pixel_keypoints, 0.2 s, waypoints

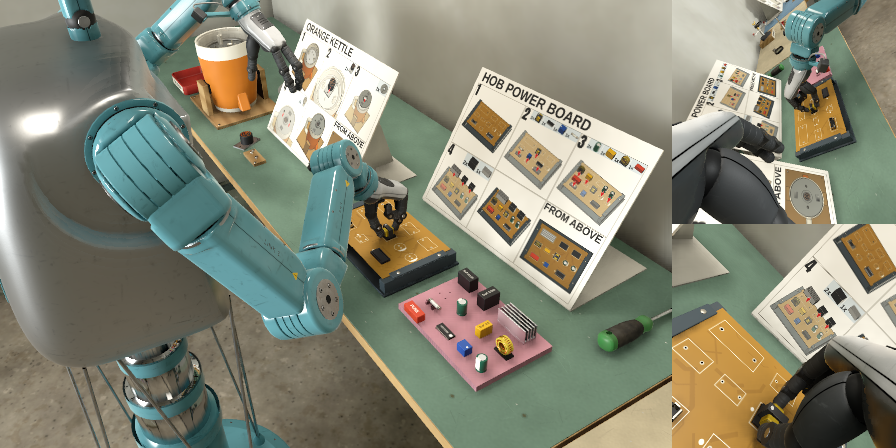R 101 7 1247, 9 80 60, 86 -37 36, 9, tips 16 30 124, 16 64 125, 6 45 63. L -131 -296 1333, 8 80 60, -80 -30 51, 96, tips 15 12 123, 21 -106 124, 4 -106 125. Base. Camera 808, -8 -80 -60

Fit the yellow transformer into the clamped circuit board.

R548427500544509499558499501t500499500i500502499m500500500 L428200500 B500500500
